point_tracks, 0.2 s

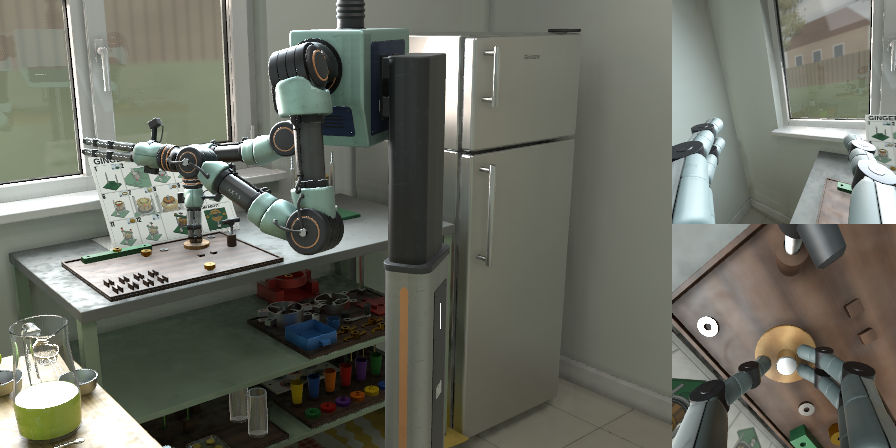R -413 35 2253, 1 97 26, 12 25 -96, 28, tips 0 -23 145, 12 22 147, -12 22 147. L -516 -175 1753, -91 -18 38, 39 -7 92, 126, tips 0 75 145, 12 -74 147, -12 -74 147. Base. Camera 650, -1 -97 -26
0: (192.8, 195.3, 2.222)
1: (195.7, 232.7, 2.276)
2: (194.8, 237.1, 2.230)
3: (0.000, -0.023, 0.145)
4: (0.012, 0.022, 0.147)
5: (-0.012, 0.022, 0.147)
10: (153.3, 154.3, 1.708)
11: (130.9, 147.5, 1.820)
12: (88.7, 146.0, 1.686)
13: (0.000, 0.075, 0.145)
14: (0.012, -0.074, 0.147)
15: (-0.012, -0.074, 0.147)
base: (0.000, 0.000, 0.000)

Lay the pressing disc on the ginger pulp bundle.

0: (192.8, 195.3, 2.222)
1: (195.6, 233.1, 2.272)
2: (194.8, 236.7, 2.234)
3: (0.000, -0.018, 0.145)
4: (0.012, 0.017, 0.147)
5: (-0.012, 0.016, 0.147)
10: (153.3, 154.3, 1.708)
11: (130.9, 147.6, 1.820)
12: (88.7, 145.9, 1.686)
